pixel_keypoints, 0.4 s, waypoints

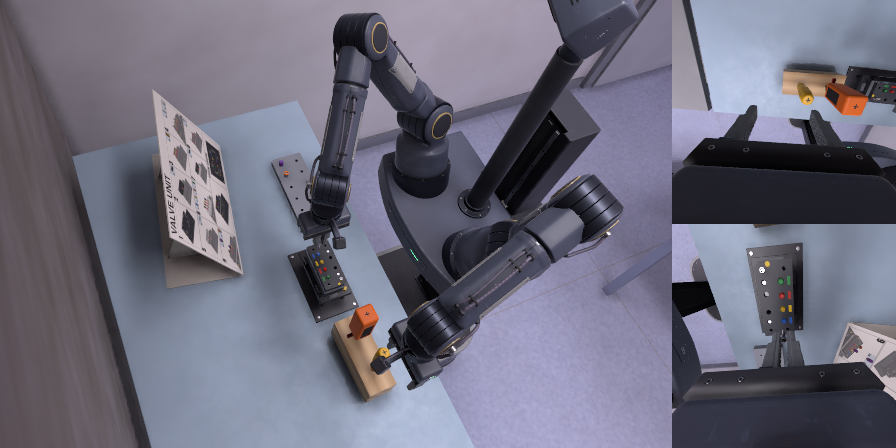R -39 38 1337, -12 49 86, -91 30 -30, 8. L 131 275 1095, -12 48 87, -41 -82 40, 76. Base. Camera 1349, 12 -49 -86

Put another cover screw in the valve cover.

R499530476497564477490567479 L581681500 B500500500
